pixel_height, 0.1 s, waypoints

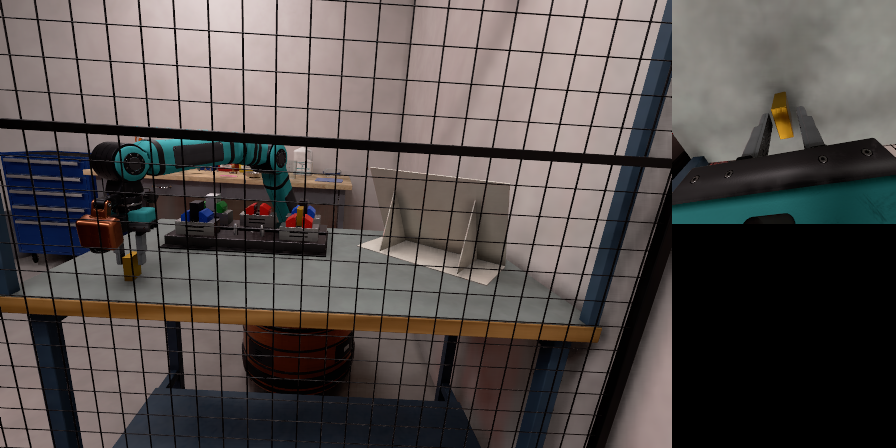R -462 299 718, 0 100 0, 100 0 9, 35. Base. Camera 346, 1 25 97, 100 -6 0

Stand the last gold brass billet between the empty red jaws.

R130258048500501500465 B500500500
